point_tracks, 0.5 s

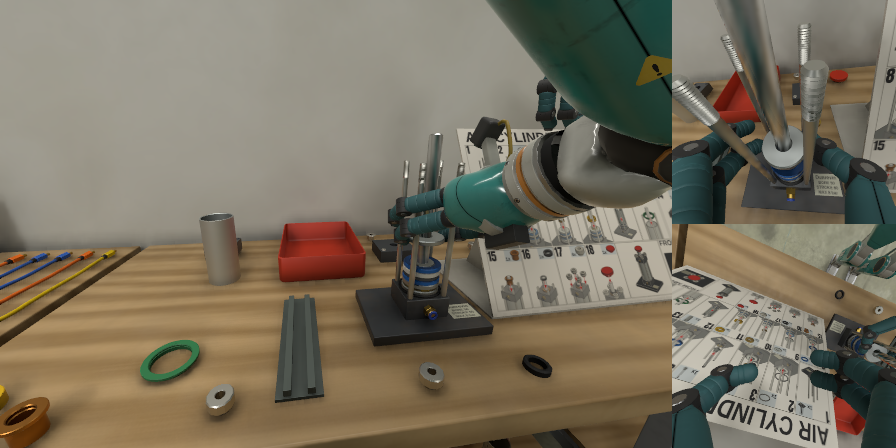R 325 -132 359, 0 95 30, -85 16 -51, 50, tips 0 -34 131, 12 33 132, -12 33 132. L 120 11 338, -23 27 93, 97 12 20, 47, tips 0 30 146, 12 -39 147, -12 -29 148. Base. Head -9 17. Camera 240, 0 -96 -30
0: (593.1, 27.4, 0.324)
1: (576.7, 129.4, 0.377)
2: (557.4, 128.0, 0.342)
3: (0.000, -0.034, 0.131)
4: (0.012, 0.033, 0.132)
5: (-0.012, 0.033, 0.132)
10: (502.4, 197.8, 0.226)
11: (448.2, 234.1, 0.345)
12: (402.7, 228.2, 0.331)
13: (0.000, 0.030, 0.146)
14: (0.012, -0.039, 0.147)
15: (-0.012, -0.029, 0.148)
base: (0.000, 0.000, 0.000)
head: (-0.151, 0.300)

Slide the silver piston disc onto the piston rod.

0: (593.2, 27.3, 0.324)
1: (576.8, 129.4, 0.377)
2: (557.5, 128.0, 0.341)
5: (-0.012, 0.034, 0.132)
10: (497.4, 225.8, 0.233)
11: (441.4, 251.5, 0.351)
12: (406.5, 247.5, 0.340)
13: (0.000, 0.022, 0.144)
14: (0.012, -0.038, 0.146)
15: (-0.012, -0.018, 0.146)
head: (-0.153, 0.300)
